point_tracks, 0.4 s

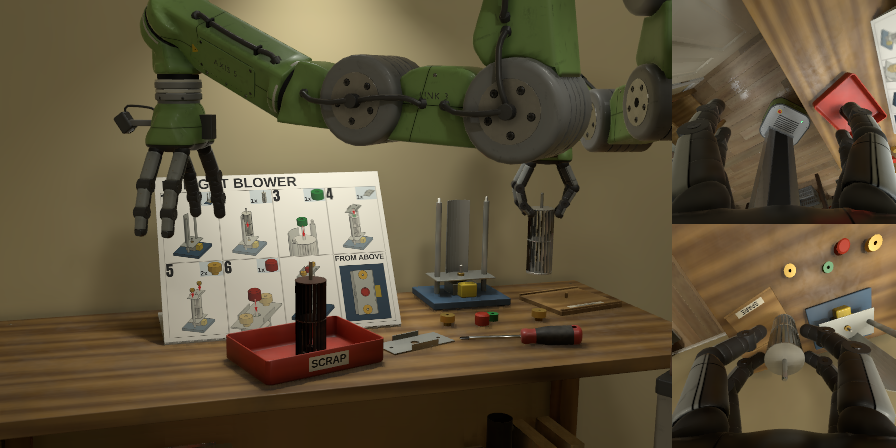R 398 -28 1592, 0 98 18, -100 -1 7, 36, tips 19 -26 147, 18 26 147, -18 31 148, -18 -30 148. L -201 -9 1090, 0 98 18, 30 -17 94, 126, tips 18 74 147, 18 -74 147, -18 -74 147, -18 74 147. Base. Camera 1298, 0 -98 -18
0: (545.5, 145.7, 1.570)
1: (557.3, 208.5, 1.590)
2: (527.7, 208.1, 1.594)
3: (0.019, -0.026, 0.147)
4: (0.018, 0.026, 0.147)
5: (-0.018, 0.031, 0.148)
6: (-0.018, -0.030, 0.148)
10: (178.7, 124.1, 1.069)
11: (206.2, 207.6, 1.158)
12: (153.7, 225.6, 1.021)
13: (0.018, 0.074, 0.147)
14: (0.018, -0.074, 0.147)
15: (-0.018, -0.074, 0.147)
16: (-0.018, 0.074, 0.147)
base: (0.000, 0.000, 0.000)

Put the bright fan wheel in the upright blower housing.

0: (495.5, 130.6, 1.540)
1: (508.3, 195.1, 1.558)
2: (477.8, 194.4, 1.564)
5: (-0.018, 0.018, 0.145)
6: (-0.018, -0.019, 0.145)
10: (177.8, 124.4, 1.068)
11: (205.5, 207.9, 1.158)
12: (152.8, 226.0, 1.020)
